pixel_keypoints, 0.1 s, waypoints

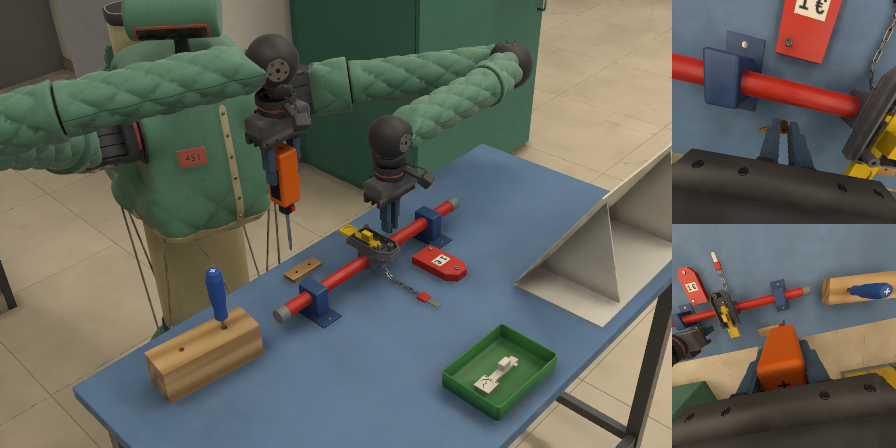R -94 -92 1352, 5 83 56, -71 42 -56, 42. L 115 0 1634, 4 83 55, -71 41 -57, 12. Base. Camera 959, -5 -83 -56

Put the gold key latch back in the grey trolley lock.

R440328500457413498435429502 L551396480548474483555468479 B500500500
